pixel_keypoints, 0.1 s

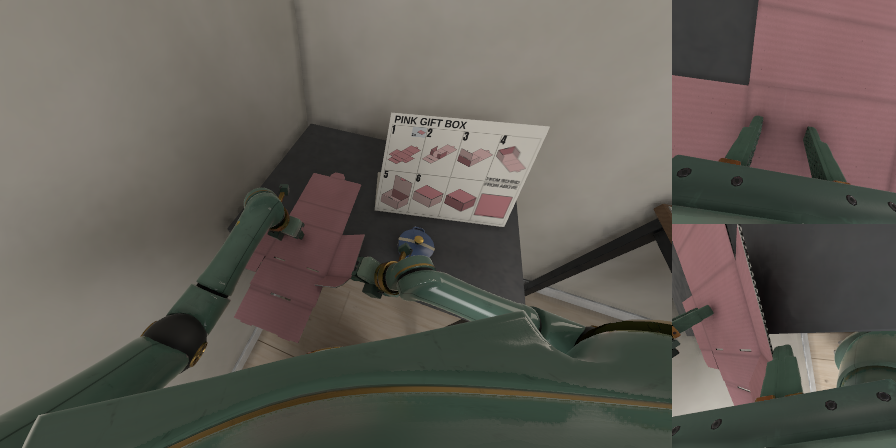R 51 140 600, -48 18 86, 77 54 32, 0. L -136 26 703, 13 30 95, 91 34 -23, 50. Base. Camera 1461, 0 -57 -82

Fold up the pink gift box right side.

R546573495512569494520576498 L442496508467521504445507507 B500500500
